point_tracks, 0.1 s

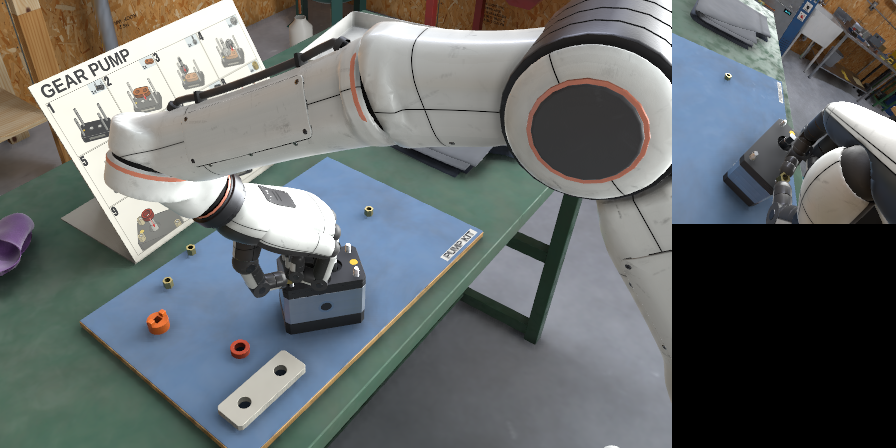R -57 81 847, 2 76 64, 91 -28 31, 0, tips 24 51 154, 26 80 156, 9 64 89, -14 61 79, -31 59 72. Base. Camera 708, 0 -77 -64
0: (284.7, 213.7, 0.769)
1: (284.2, 287.2, 0.844)
2: (298.4, 282.4, 0.850)
3: (0.024, 0.051, 0.154)
4: (0.026, 0.080, 0.156)
5: (0.009, 0.064, 0.089)
6: (-0.014, 0.061, 0.079)
7: (-0.031, 0.059, 0.072)
base: (0.000, 0.000, 0.000)

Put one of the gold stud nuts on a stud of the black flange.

0: (284.5, 214.7, 0.771)
1: (283.8, 287.5, 0.846)
2: (298.6, 283.9, 0.850)
3: (0.025, 0.056, 0.152)
4: (0.026, 0.076, 0.154)
6: (-0.014, 0.062, 0.079)
7: (-0.030, 0.059, 0.072)
